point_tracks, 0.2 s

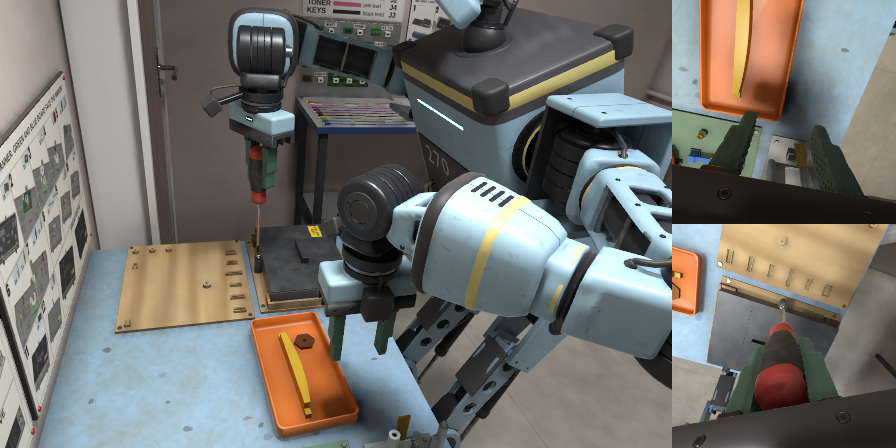R -129 -80 848, -8 87 48, -73 -38 57, 29. L 29 157 636, -9 87 49, 96 -6 28, 51. Base. Camera 1399, 9 -87 -48
0: (260.3, 107.1, 0.790)
1: (269.3, 180.8, 0.834)
2: (251.0, 171.5, 0.862)
10: (368.9, 267.7, 0.578)
11: (383.1, 341.4, 0.646)
12: (331.1, 348.2, 0.626)
base: (0.000, 0.000, 0.000)

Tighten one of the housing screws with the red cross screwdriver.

0: (259.9, 107.1, 0.790)
1: (264.5, 176.9, 0.847)
2: (253.4, 174.9, 0.850)
10: (368.9, 267.8, 0.578)
11: (383.1, 341.5, 0.646)
12: (331.2, 348.3, 0.626)
